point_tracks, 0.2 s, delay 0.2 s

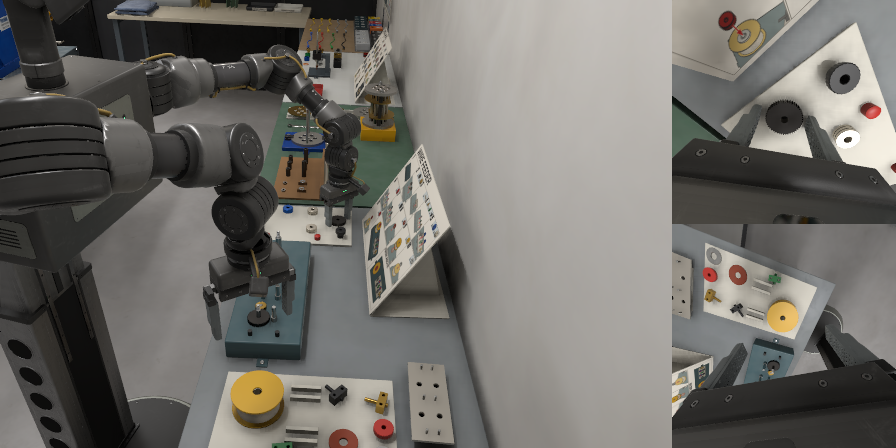R -133 151 829, -4 84 54, -86 25 -44, 110. L 6 -17 1558, -4 84 55, -78 31 -54, 62. Camera 1705, 4 -84 -54
0: (248.1, 256.9, 0.764)
1: (288.5, 304.2, 0.858)
2: (212.7, 330.7, 0.800)
10: (339.0, 182.4, 1.493)
11: (326.4, 221.7, 1.536)
12: (347.5, 213.3, 1.580)

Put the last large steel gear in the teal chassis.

0: (248.2, 256.9, 0.764)
1: (288.6, 304.2, 0.858)
2: (212.8, 330.7, 0.800)
10: (338.9, 182.6, 1.493)
11: (326.9, 221.7, 1.537)
12: (347.0, 213.7, 1.579)
